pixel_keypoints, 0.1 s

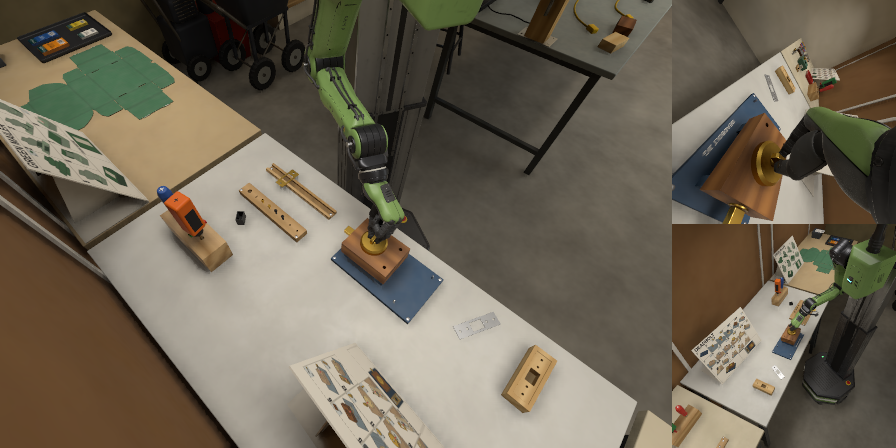R 94 30 804, -29 77 57, 70 58 -42, 0, tips 15 36 125, 16 55 126, 7 45 64, -10 43 57. Base. Camera 806, 1 -54 -84

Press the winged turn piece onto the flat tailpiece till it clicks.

R558456500534513502543522498t504509498i501493498m500500501r500499501 B500500500
